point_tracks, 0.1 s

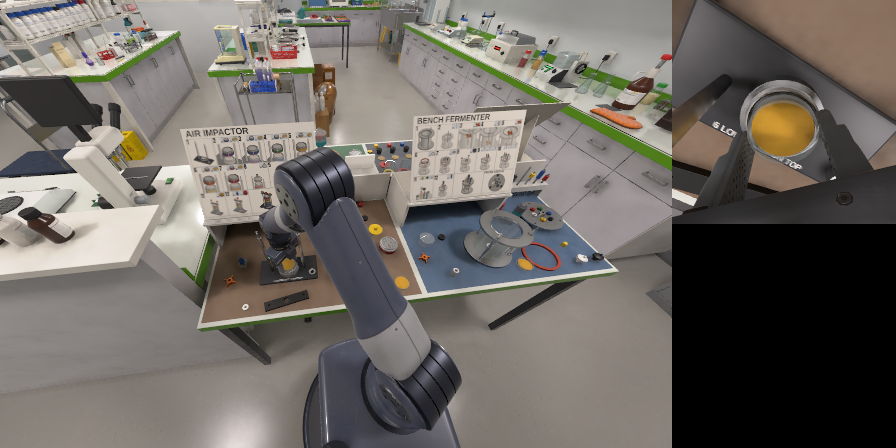R -173 140 801, 0 66 75, 55 -63 55, 53. Base. Head -6 49. Camera 751, 0 -66 -75
0: (280.4, 242.2, 0.711)
1: (279.6, 269.7, 0.781)
2: (293.3, 254.9, 0.821)
base: (0.000, 0.000, 0.000)
head: (-0.106, 0.855)

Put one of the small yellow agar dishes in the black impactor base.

0: (280.7, 242.8, 0.715)
1: (280.2, 269.8, 0.786)
2: (293.2, 255.6, 0.825)
